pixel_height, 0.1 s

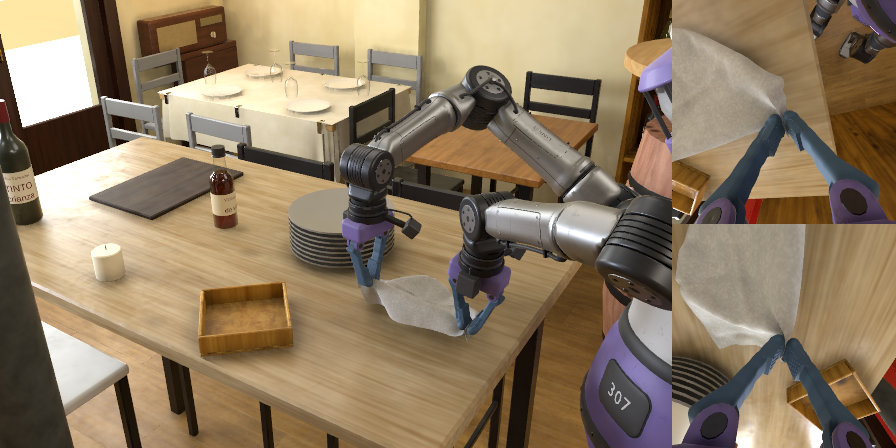R 40 619 1046, 0 100 0, -70 0 -72, 2. L 202 644 934, -6 99 13, 78 12 -61, 2. Camera 711, -1 44 90, 100 3 0

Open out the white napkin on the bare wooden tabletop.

R361275101500500500499 L466321074500500500499
